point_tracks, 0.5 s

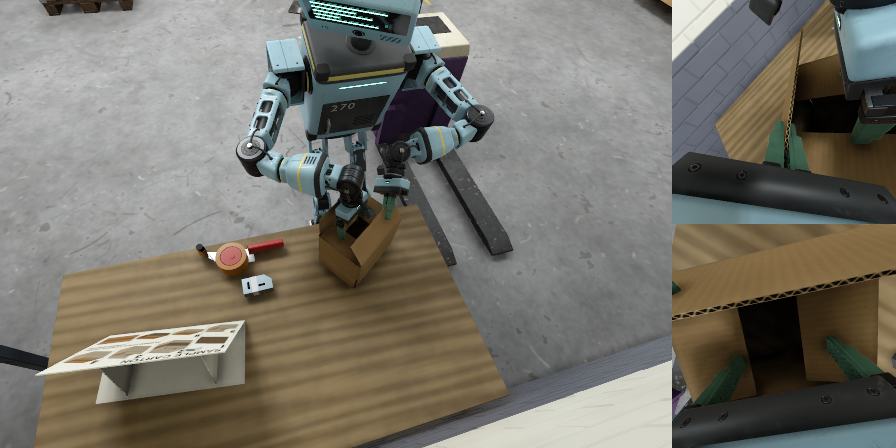R 56 1 1104, 7 61 79, -59 67 -46, 110. L 165 -26 1073, -17 99 -1, -65 -10 75, 3. Base. Camera 1115, 5 -53 -84
0: (350.6, 199.8, 1.009)
1: (362.4, 210.9, 1.133)
2: (340.6, 236.6, 1.074)
10: (391.6, 178.8, 1.074)
11: (382.7, 214.6, 1.081)
12: (388.1, 215.2, 1.064)
base: (0.000, 0.000, 0.000)

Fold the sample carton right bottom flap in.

0: (350.2, 200.8, 1.010)
1: (362.2, 211.7, 1.134)
2: (340.3, 237.5, 1.076)
10: (391.4, 179.1, 1.075)
11: (380.2, 214.6, 1.089)
12: (390.4, 215.7, 1.056)
